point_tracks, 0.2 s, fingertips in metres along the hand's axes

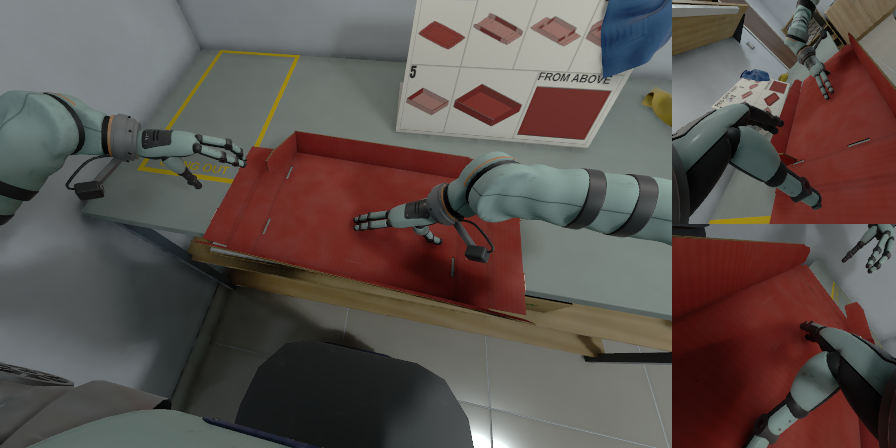R 123 25 503, 6 45 89, -97 -19 16, 81, tips 13 -32 88, 22 122 80, 1 127 88. L -206 -89 449, 39 36 85, -89 37 25, 81, tips 13 10 103, 18 -90 104, 3 -89 106. Base. Head 12 48. Camera 1238, -5 -46 -89
0: (409.8, 203.6, 0.396)
1: (423.9, 240.7, 0.495)
2: (372.1, 230.6, 0.511)
3 thumb: (0.013, -0.032, 0.088)
4 index: (0.022, 0.122, 0.080)
5 middle: (0.001, 0.127, 0.088)
10: (148.1, 125.5, 0.347)
11: (195.5, 183.8, 0.462)
12: (240.2, 159.7, 0.436)
13 thumb: (0.013, 0.010, 0.103)
14 index: (0.018, -0.090, 0.104)
15 middle: (0.003, -0.089, 0.106)
base: (0.000, 0.000, 0.000)
head: (0.207, 0.838)

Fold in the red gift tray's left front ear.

0: (408.7, 207.2, 0.406)
1: (423.0, 243.3, 0.504)
2: (372.3, 233.5, 0.521)
3 thumb: (0.012, -0.031, 0.089)
5 middle: (0.003, 0.114, 0.099)
10: (131.5, 145.4, 0.331)
11: (192.1, 199.5, 0.446)
12: (233.8, 175.4, 0.409)
13 thumb: (0.012, 0.010, 0.104)
14 index: (0.018, -0.090, 0.103)
head: (0.204, 0.838)
